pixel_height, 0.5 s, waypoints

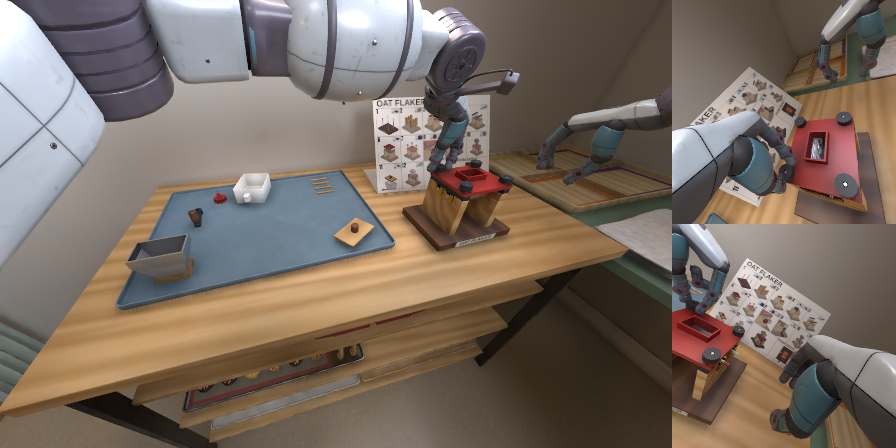R 530 231 499, -6 99 10, -22 -11 97, 45, tips 22 25 153, 29 90 155, 6 91 154. L 259 227 527, 0 100 0, -58 0 -81, 0, tips 7 -43 154, 38 -71 156, 9 -56 86. Camera 397, 0 62 78, 100 0 0

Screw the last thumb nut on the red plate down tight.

R557168166500500500499t500499500 L440162170499500500515t511511499i489489499m500500500
